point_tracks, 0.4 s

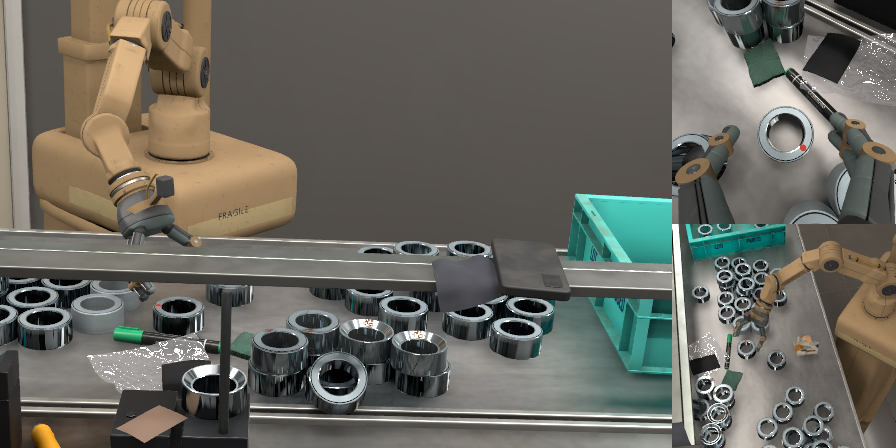R -213 73 1442, 46 86 -22, -71 20 -67, 83, tips 0 -49 122, 10 48 123, -10 49 123. Camera 634, 6 -94 -34
0: (136.5, 200.9, 1.469)
1: (205.1, 269.3, 1.477)
2: (142.0, 287.9, 1.407)
3: (0.000, -0.049, 0.122)
4: (0.010, 0.048, 0.123)
5: (-0.010, 0.049, 0.123)

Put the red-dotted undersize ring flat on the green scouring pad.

0: (139.5, 203.0, 1.469)
1: (206.6, 272.8, 1.474)
2: (141.9, 290.1, 1.406)
